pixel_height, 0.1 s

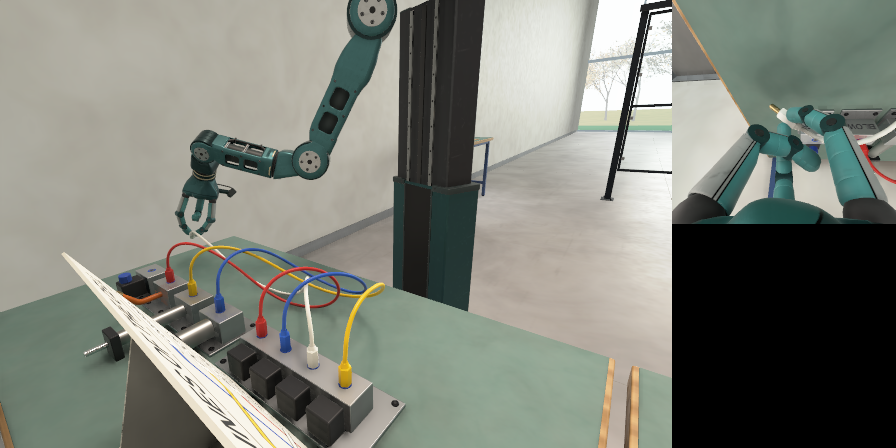R -408 287 901, -27 94 -19, 27 -11 -96, 20, tips 0 29 104, 11 6 152, -12 7 152. Base. Camera 387, -1 30 95, 100 4 0

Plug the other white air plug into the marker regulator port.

R185229110474516497485t500500501i488494494m512494494 B500500500
